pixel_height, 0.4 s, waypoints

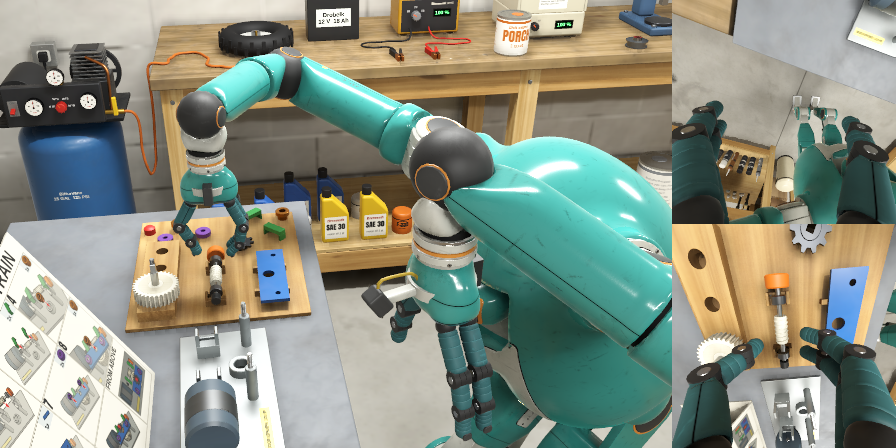R -206 650 1028, 0 100 0, 99 0 12, 40, tips 0 -32 146, 12 25 147, -12 25 147. L 98 514 565, 0 100 0, -41 0 91, 126, tips 0 75 145, 12 -74 147, -12 -74 147. Base. Camera 742, 0 51 86, 100 1 0

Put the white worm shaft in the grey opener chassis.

R213253072500497500488t500508499i500494499m500494499 L433372228 B500500500
